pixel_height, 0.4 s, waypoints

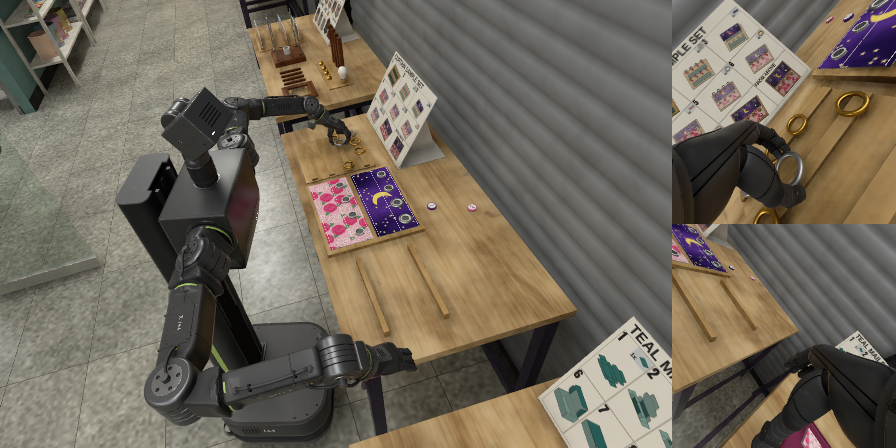R -12 867 441, 0 100 0, 85 0 53, 81, tips 13 -10 103, 18 89 104, 3 89 105, -11 90 102, -24 88 86. L -119 1037 1528, 2 100 0, -100 2 -1, 42, tips 13 -12 105, 20 -67 105, 5 -67 106, -8 -34 53, -18 -33 48. Base. Camera 1065, -9 70 71, 99 13 0

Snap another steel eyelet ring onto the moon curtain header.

R384371198 L362159035500517500485t500497500i500501500m500502500r500500500l500500500 B500500500
